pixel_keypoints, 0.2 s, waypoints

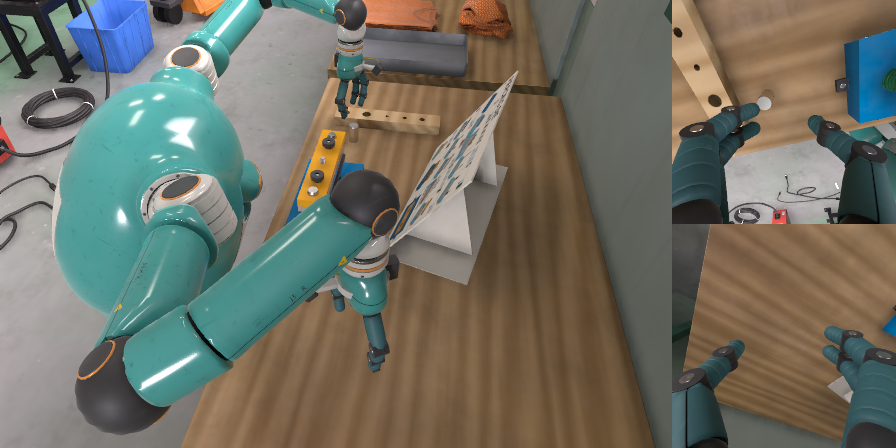R 33 146 657, 2 71 70, -33 -66 67, 86, tips 0 -52 145, 12 51 147, -12 51 147. L 38 -303 1221, 2 71 71, -49 62 -61, 52, tips 0 35 146, 12 -34 146, -12 -34 147. Base. Camera 784, -1 -70 -71

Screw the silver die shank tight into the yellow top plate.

R525574500539707497510611502t500500500i500500500m500500500 L515266529511341524519318531t500500500i500500501m500499500 B500500500
